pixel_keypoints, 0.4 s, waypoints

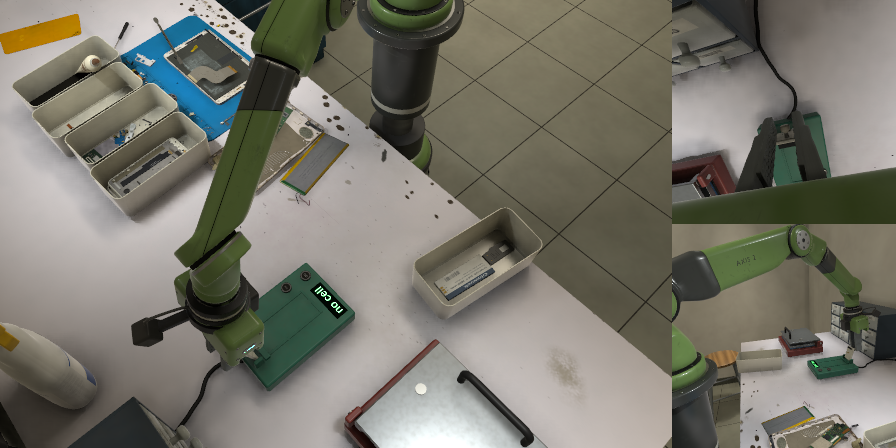R -144 168 731, -11 61 78, -66 -63 40, 21. Camera 1533, -2 -52 -85

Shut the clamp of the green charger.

R388621503
